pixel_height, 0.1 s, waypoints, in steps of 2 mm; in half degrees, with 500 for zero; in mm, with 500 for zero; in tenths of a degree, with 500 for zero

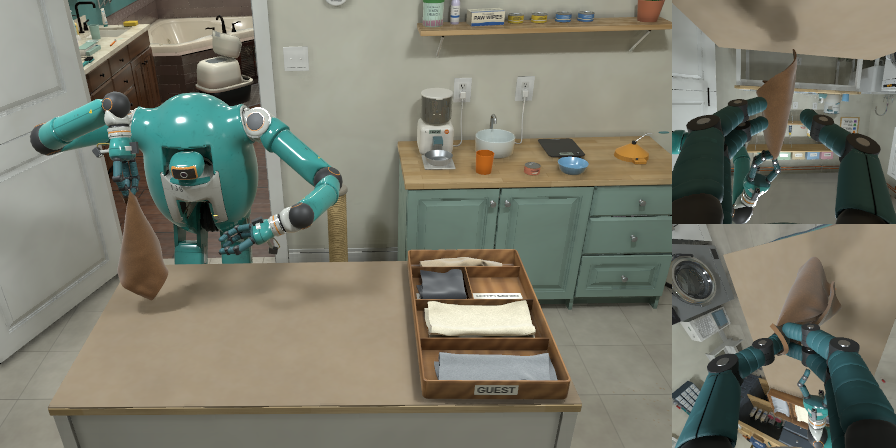R -589 714 1496, 7 91 -42, 12 41 91, 0, tips 0 -6 143, 12 6 145, -12 7 144. L -341 884 1485, -94 34 -7, 7 -1 -100, 33, tips 0 26 145, 12 -25 147, -12 -24 147. Base. Camera 1878, -2 48 87, 100 3 0

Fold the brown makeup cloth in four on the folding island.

R126191582500500499500t500516490i500486493m500488494 L224245497500500500499t500500500i500500500m500501500 B500500500
